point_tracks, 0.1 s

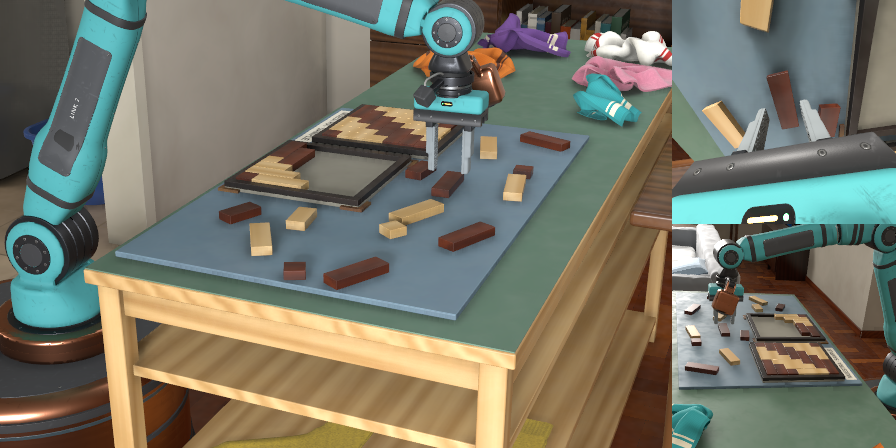R 184 -98 1717, 1 93 38, -93 -13 35, 45. Camera 612, -1 -93 -38
0: (450.5, 90.7, 1.672)
1: (467.7, 164.9, 1.706)
2: (429.3, 160.5, 1.728)

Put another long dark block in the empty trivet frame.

0: (449.6, 100.8, 1.678)
1: (466.7, 174.5, 1.712)
2: (428.5, 169.9, 1.735)
